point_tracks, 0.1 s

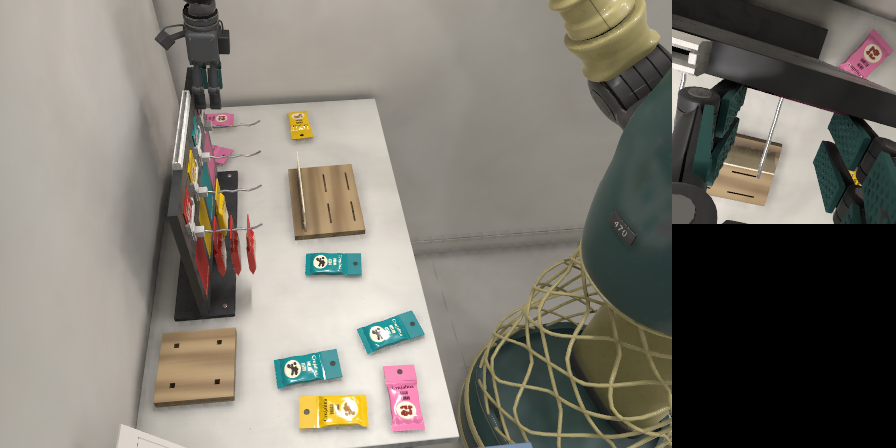R -260 -271 1115, -9 66 74, -10 -75 66, 59. Base. Camera 951, 0 -66 -75
0: (202.0, 36.4, 1.026)
1: (206.7, 102.0, 1.089)
2: (208.6, 79.2, 1.141)
base: (0.000, 0.000, 0.000)

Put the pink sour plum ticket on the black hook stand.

0: (202.9, 42.2, 1.035)
1: (207.4, 106.2, 1.099)
2: (209.2, 84.8, 1.148)
